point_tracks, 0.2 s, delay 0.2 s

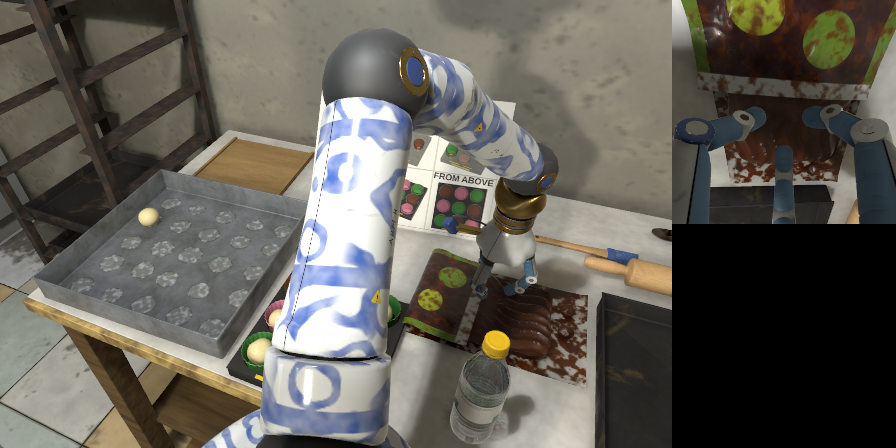R 276 105 823, 3 73 69, 77 -45 44, 39, tips 0 -27 146, 24 14 146, -24 14 146. Base. Camera 706, -3 -76 -64
0: (507.1, 234.5, 0.740)
1: (481.2, 291.6, 0.810)
2: (502.2, 274.6, 0.836)
3: (0.000, -0.027, 0.146)
4: (0.024, 0.014, 0.146)
5: (-0.024, 0.014, 0.146)
base: (0.000, 0.000, 0.000)

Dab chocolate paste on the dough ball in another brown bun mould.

0: (569.9, 247.5, 0.718)
1: (543.2, 306.1, 0.787)
2: (563.6, 287.0, 0.811)
3: (0.000, -0.027, 0.147)
